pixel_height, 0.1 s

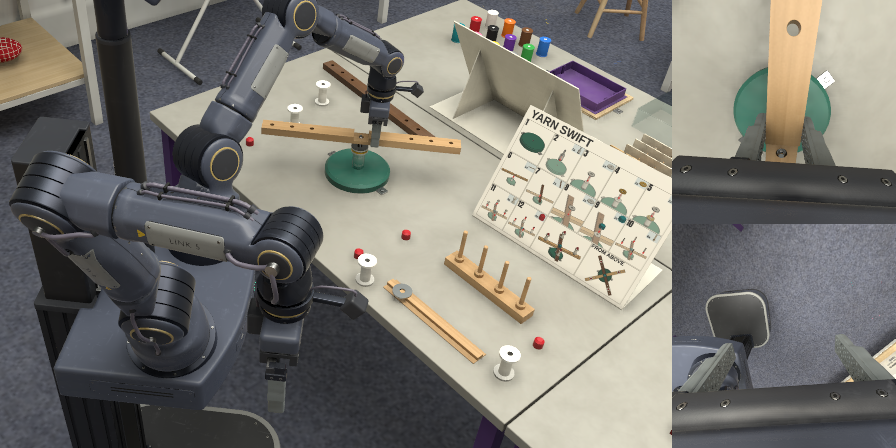R -14 845 668, 0 100 0, -8 0 -100, 110. L 177 1142 1637, 0 100 0, -8 0 -100, 36. Base. Camera 1260, 5 66 75, 100 -7 0

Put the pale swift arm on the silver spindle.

R282366414500500500500 L374137117500500500464 B500500500
